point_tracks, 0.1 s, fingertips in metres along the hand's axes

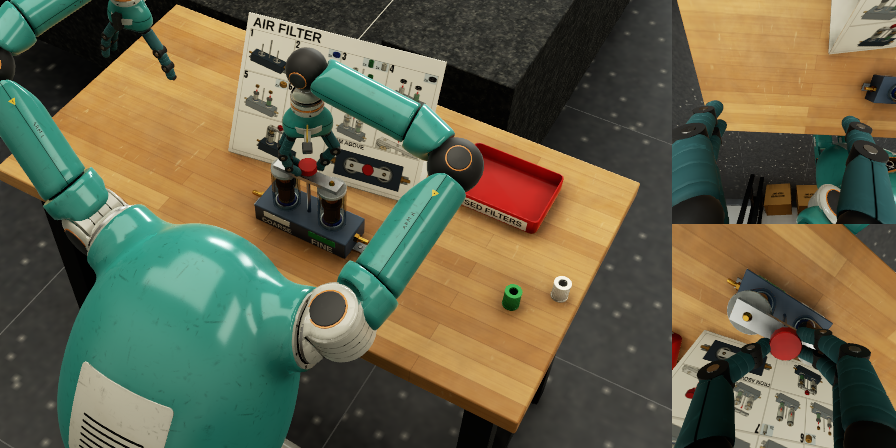R -51 -112 1806, -1 64 77, -100 4 -4, 25, tips 0 -21 145, 12 21 146, -12 21 147. L -381 -318 1866, 0 64 77, 87 39 -32, 126, tips 0 75 145, 12 -74 147, -12 -74 147. Base. Camera 2337, 0 -64 -77
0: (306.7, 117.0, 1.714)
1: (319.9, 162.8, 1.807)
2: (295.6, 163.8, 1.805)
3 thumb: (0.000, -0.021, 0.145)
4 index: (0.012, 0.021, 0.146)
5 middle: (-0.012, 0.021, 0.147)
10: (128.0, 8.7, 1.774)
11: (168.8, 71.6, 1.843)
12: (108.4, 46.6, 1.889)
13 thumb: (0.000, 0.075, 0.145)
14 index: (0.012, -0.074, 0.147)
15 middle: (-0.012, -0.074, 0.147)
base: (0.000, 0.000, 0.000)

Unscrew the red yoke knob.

0: (306.4, 116.1, 1.714)
1: (314.4, 159.3, 1.811)
2: (300.8, 165.9, 1.800)
3 thumb: (0.000, 0.017, 0.123)
4 index: (0.012, -0.009, 0.133)
5 middle: (-0.012, -0.010, 0.133)
10: (128.0, 8.6, 1.774)
11: (168.8, 71.4, 1.843)
12: (108.4, 46.4, 1.889)
